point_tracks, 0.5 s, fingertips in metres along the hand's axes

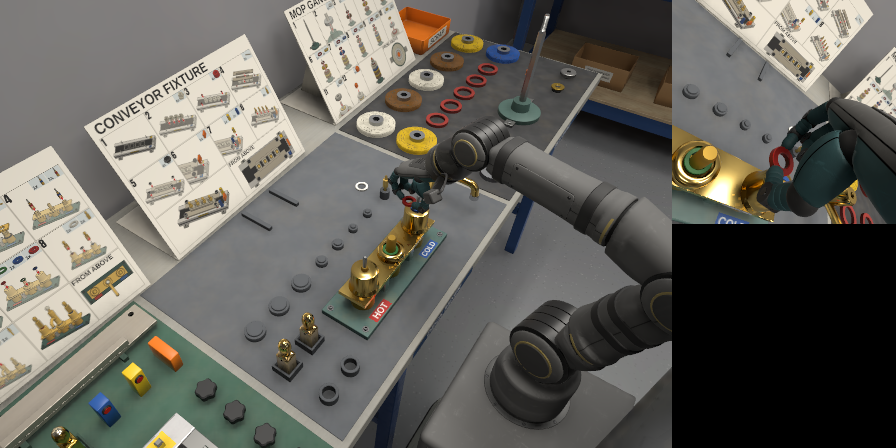R 128 -36 904, 1 69 72, -63 -56 54, 11, tips 14 22 90, 15 55 92, 5 37 57. Base. Camera 779, -1 -69 -72
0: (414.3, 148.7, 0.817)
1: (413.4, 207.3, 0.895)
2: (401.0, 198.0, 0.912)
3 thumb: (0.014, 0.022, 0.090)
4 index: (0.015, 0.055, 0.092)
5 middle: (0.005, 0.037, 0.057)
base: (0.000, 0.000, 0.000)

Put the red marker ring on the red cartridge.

0: (371.9, 194.1, 0.756)
1: (373.1, 250.5, 0.838)
2: (364.0, 244.1, 0.847)
3 thumb: (0.014, 0.024, 0.090)
4 index: (0.015, 0.052, 0.091)
5 middle: (0.005, 0.037, 0.056)
